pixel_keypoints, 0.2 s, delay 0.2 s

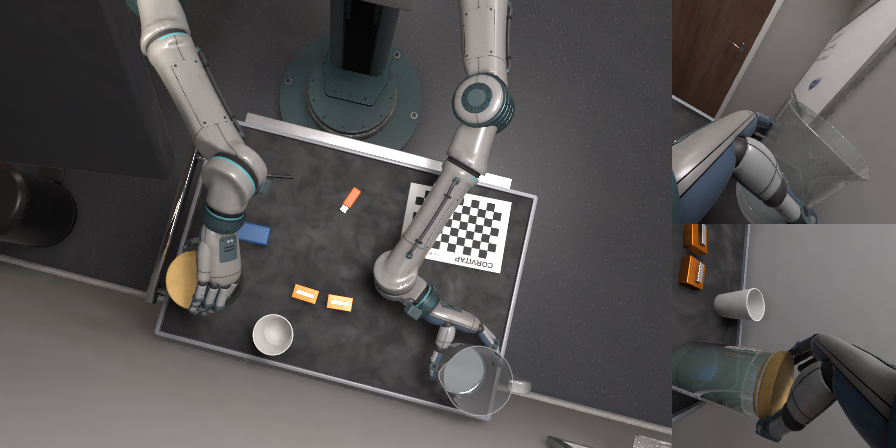R -227 88 951, -67 34 66, 36 93 -11, 92, tips 15 -4 123, 21 104 119, 3 104 123, -12 97 120, -28 96 101. L 245 266 1057, 16 98 14, -99 17 -3, 93, tips 15 18 120, 21 -107 118, 4 -104 123, -12 -101 120, -28 -97 100. Camera 1155, 1 -12 -99

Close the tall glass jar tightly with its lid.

R404545500354536499373618501t500544494i498476504m502477501 L622620500601720500659704500t497463503i499532505m501523501r500508502l500500500
